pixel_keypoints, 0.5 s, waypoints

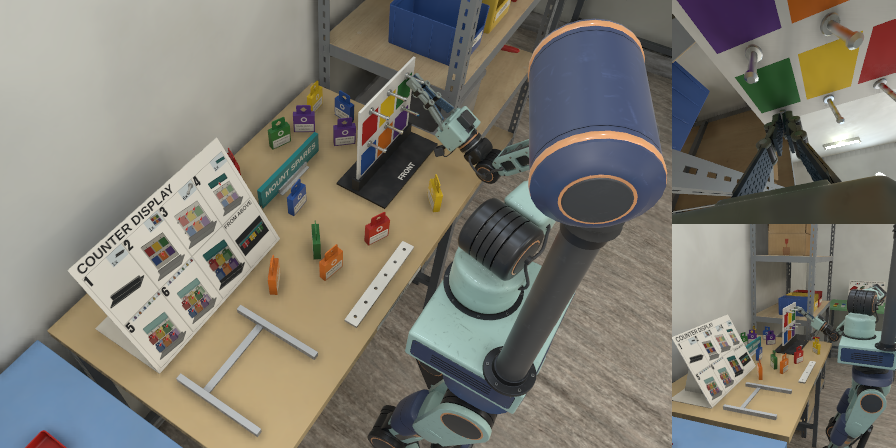R 199 -346 1505, -69 -72 -8, -57 60 -56, 6. Base. Camera 2018, 0 -62 -79

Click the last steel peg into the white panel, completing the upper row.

R606346491578288499575290499 B500500500
